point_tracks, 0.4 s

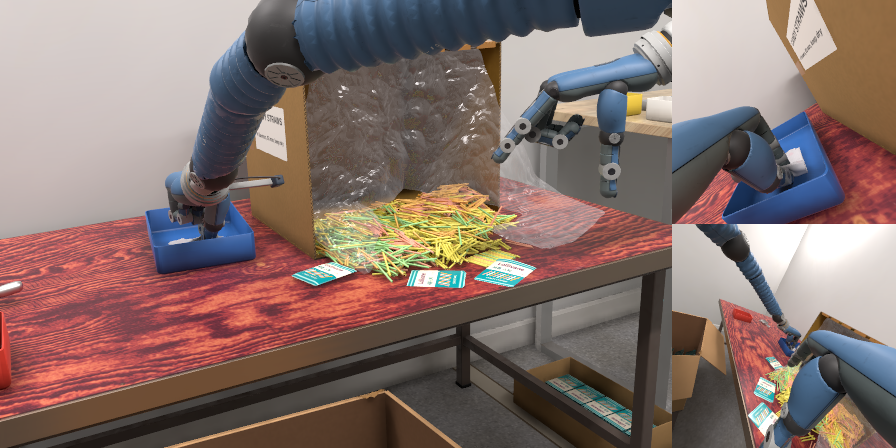R 367 -94 1166, -27 92 28, -93 -32 16, 111, tips 27 -18 196, 27 167 197, 10 70 119, -19 65 106. L -274 29 1454, -11 78 62, 42 60 -68, 0, tips 26 -59 199, 30 -86 201, 11 -72 101, -19 -69 90. Camera 473, -6 -96 -29
0: (579.6, 97.7, 1.133)
1: (592.1, 179.2, 1.155)
2: (515.5, 155.3, 1.176)
3: (0.027, -0.018, 0.196)
4: (0.027, 0.167, 0.197)
5: (0.010, 0.070, 0.119)
6: (-0.019, 0.065, 0.106)
10: (204.0, 190.4, 1.380)
11: (205.6, 239.7, 1.447)
12: (202.8, 233.8, 1.460)
13: (0.026, -0.059, 0.199)
14: (0.030, -0.086, 0.201)
15: (0.011, -0.072, 0.101)
16: (-0.019, -0.069, 0.090)

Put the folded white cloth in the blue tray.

0: (579.4, 97.7, 1.132)
1: (591.9, 179.3, 1.155)
2: (515.3, 155.4, 1.176)
3: (0.026, -0.017, 0.196)
6: (-0.019, 0.064, 0.106)
10: (198.5, 181.7, 1.390)
11: (204.4, 237.4, 1.433)
12: (201.7, 233.5, 1.449)
13: (0.027, -0.073, 0.195)
14: (0.032, -0.073, 0.197)
15: (0.011, -0.071, 0.102)
16: (-0.019, -0.068, 0.090)
